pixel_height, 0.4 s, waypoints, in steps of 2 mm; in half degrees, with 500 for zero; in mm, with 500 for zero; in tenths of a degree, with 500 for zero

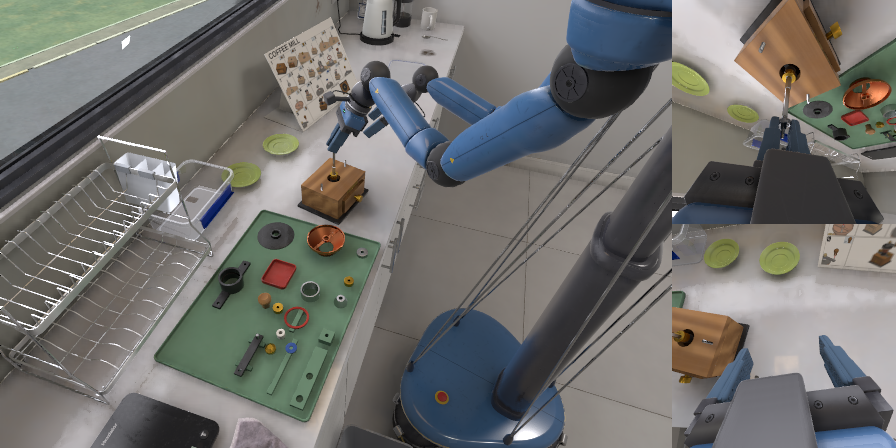R 120 735 1172, -64 75 13, 20 0 98, 94. L -3 683 977, -47 88 -7, 15 0 -99, 15. Base. Camera 1737, 1 71 70, 100 -1 0

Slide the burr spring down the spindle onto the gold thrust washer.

R370123501 L332154511500500500486 B500500500
